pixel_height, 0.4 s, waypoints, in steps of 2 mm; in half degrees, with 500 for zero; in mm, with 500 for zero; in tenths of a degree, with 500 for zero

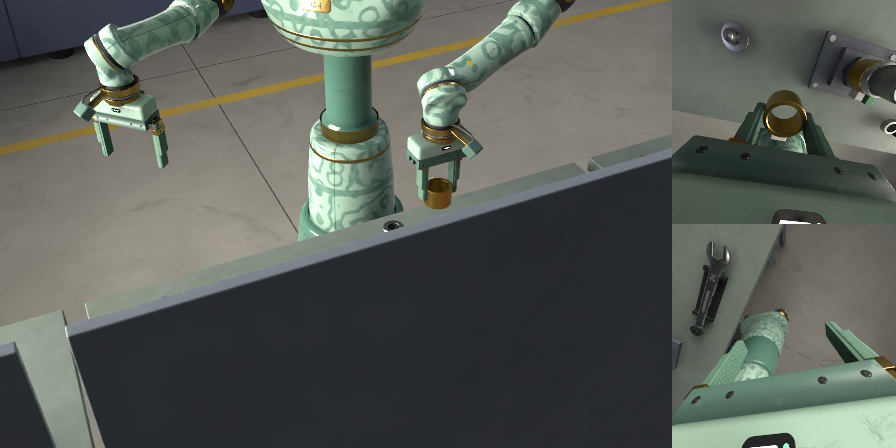R -403 836 1291, 0 100 0, -92 0 38, 110. L 161 928 1279, 0 100 0, -92 0 -40, 51. Base. Camera 1927, -2 62 79, 100 4 0

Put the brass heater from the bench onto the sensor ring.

R134153545 L407190527500502500489 B500500500
